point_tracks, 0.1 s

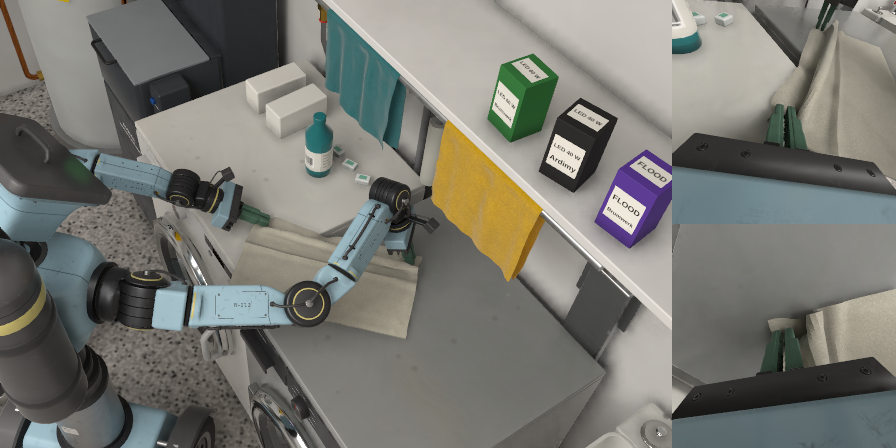R 174 77 1771, 28 67 69, -25 75 -62, 5. L -175 -10 1828, 87 35 34, -6 77 -64, 4. Camera 1422, 3 -64 -77
0: (397.8, 221.9, 1.687)
1: (410.0, 251.8, 1.778)
2: (408.0, 260.1, 1.763)
10: (217.2, 200.8, 1.787)
11: (262.3, 222.7, 1.820)
12: (263.5, 215.1, 1.835)

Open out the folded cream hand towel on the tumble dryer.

0: (398.1, 223.1, 1.689)
1: (410.3, 252.5, 1.781)
2: (408.1, 261.2, 1.764)
10: (217.4, 201.2, 1.788)
11: (262.4, 223.2, 1.821)
12: (263.7, 215.2, 1.837)
